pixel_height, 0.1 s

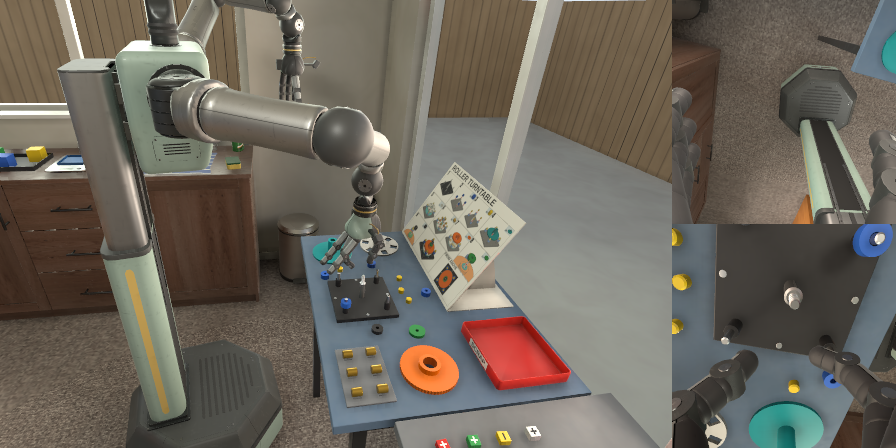R 89 594 872, 0 100 -1, -91 0 -42, 38, tips 0 -29 145, 23 100 131, 0 27 146, -23 100 131. L -137 281 1367, 0 100 0, 34 0 -94, 126, tips 0 76 145, 23 -74 147, 0 -74 147, -23 -74 147. Base. Camera 696, 2 48 88, 100 -4 0

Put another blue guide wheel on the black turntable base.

R364256087500504500501t500500500i500503497m500501500r500503497 L291100415500500500500 B500500500
